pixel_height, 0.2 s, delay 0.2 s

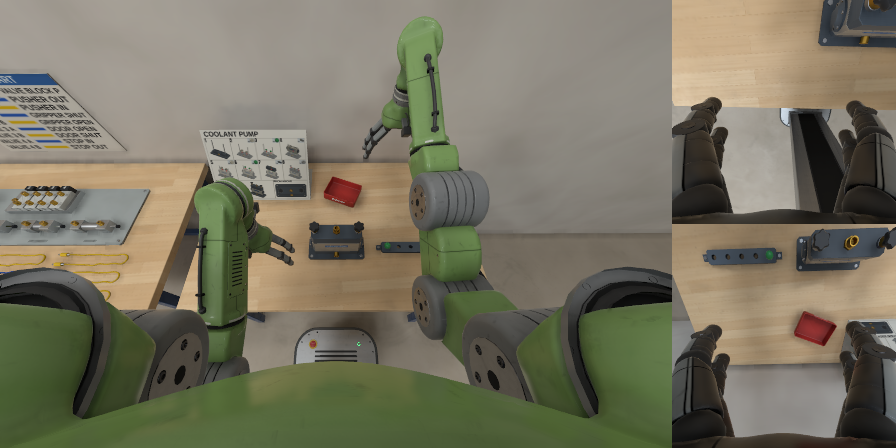R 160 456 509, 0 100 0, -100 0 0, 126, tips 18 -74 147, 18 74 147, -18 74 147, -18 -74 147. L -199 582 234, 0 100 0, 100 0 0, 126, tips 18 74 147, 18 -74 147, -18 -74 147, -18 74 147. Base. Head 0 60. Camera 844, 0 87 50, 100 0 0

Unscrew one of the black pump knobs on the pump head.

R390151387500506500481t500513504i500481505m500481505r500519505 L263255262500500500500 B500500500 E500500
